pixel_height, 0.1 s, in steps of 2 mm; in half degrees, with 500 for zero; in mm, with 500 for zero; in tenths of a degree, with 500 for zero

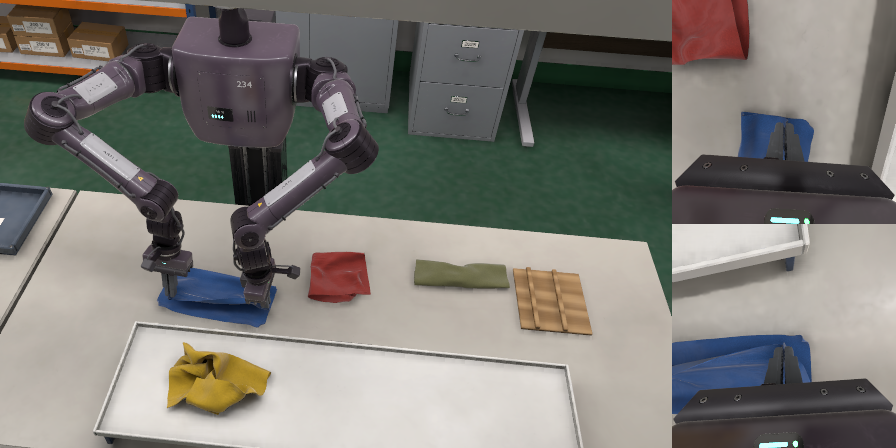R -379 1278 984, -4 98 -21, -98 0 20, 3. L -137 1279 955, 7 99 10, -20 11 -97, 2. Base. Camera 2130, 2 72 69, 100 -3 0

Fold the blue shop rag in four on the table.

R169298416501501500503 L263310416502500501501
